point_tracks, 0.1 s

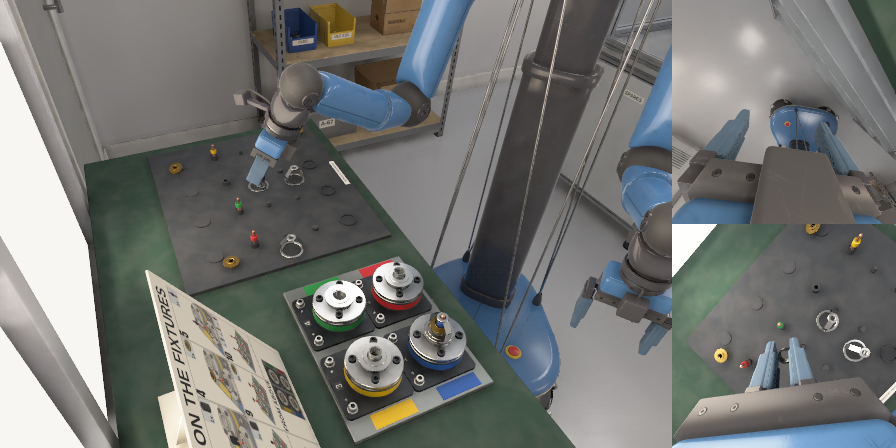R -157 -100 993, -44 60 67, 23 -64 73, 18. L 447 174 812, -2 75 66, -87 -34 36, 94. Base. Camera 704, 2 -75 -66
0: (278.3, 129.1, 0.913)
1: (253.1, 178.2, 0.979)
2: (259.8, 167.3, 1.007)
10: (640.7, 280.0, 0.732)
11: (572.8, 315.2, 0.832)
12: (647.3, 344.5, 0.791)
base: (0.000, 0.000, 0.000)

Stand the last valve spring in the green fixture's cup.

0: (293.1, 143.9, 0.873)
1: (267.6, 191.5, 0.946)
2: (271.1, 185.3, 0.961)
10: (640.9, 280.1, 0.732)
11: (572.8, 315.3, 0.832)
12: (647.4, 344.6, 0.791)
